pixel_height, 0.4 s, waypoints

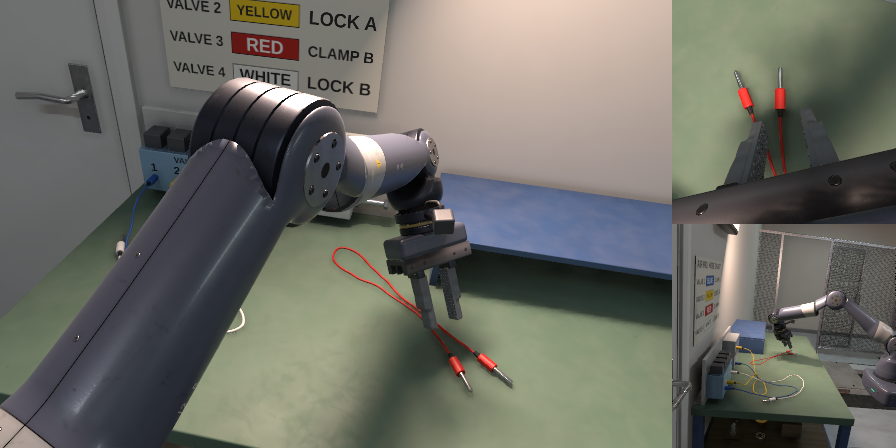R 178 486 505, 28 82 -50, -88 0 -48, 33. Base. Camera 555, 3 56 83, 100 -6 0

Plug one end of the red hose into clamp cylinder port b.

R452340041500506500500 B500500500
